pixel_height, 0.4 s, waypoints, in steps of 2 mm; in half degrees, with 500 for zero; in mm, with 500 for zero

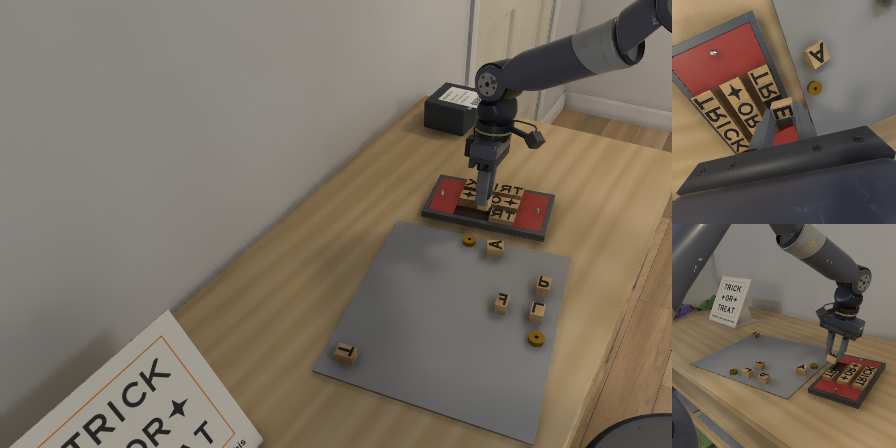R 238 681 898, -8 98 -18, -48 -20 -85, 29. Camera 1553, -5 63 77, 100 7 0

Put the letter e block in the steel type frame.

R484195432501491503491
